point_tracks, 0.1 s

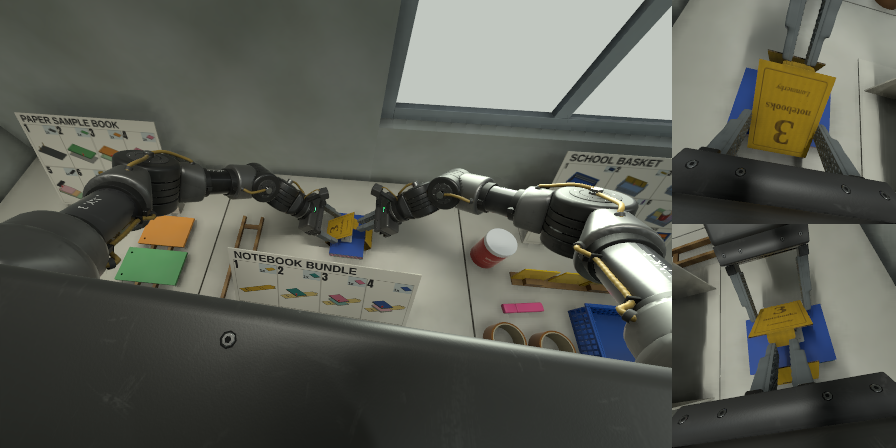R 77 2 821, -64 29 71, 12 -87 47, 15. L -3 11 859, 68 42 60, -13 87 -47, 79. Base. Head 9 62. Camera 823, 0 -47 -88
0: (393.0, 210.6, 0.736)
1: (360.5, 229.0, 0.813)
2: (361.5, 218.5, 0.829)
10: (305.1, 208.9, 0.787)
11: (331.8, 240.8, 0.835)
12: (336.0, 212.8, 0.882)
base: (0.000, 0.000, 0.000)
head: (0.149, 1.081)

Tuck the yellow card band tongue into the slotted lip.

0: (391.2, 211.4, 0.740)
1: (359.1, 229.6, 0.816)
2: (360.1, 219.2, 0.833)
10: (305.0, 208.9, 0.786)
11: (332.0, 240.0, 0.836)
12: (335.9, 213.4, 0.880)
